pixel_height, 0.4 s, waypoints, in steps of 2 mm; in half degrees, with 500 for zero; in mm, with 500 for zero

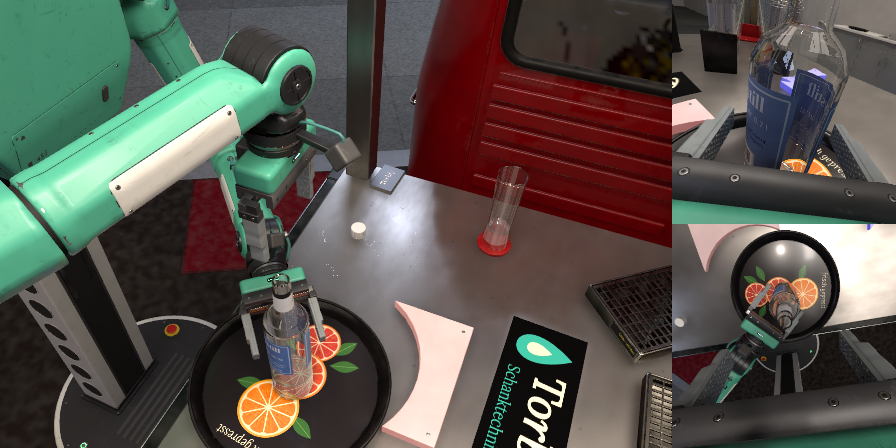R -69 502 499, 0 100 0, -41 0 -91, 110. L -84 799 509, 29 18 -94, -96 0 -29, 100. Camera 1834, -1 72 70, 100 1 0

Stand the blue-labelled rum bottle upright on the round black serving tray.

R282217666500500500500 L276297535500500500500
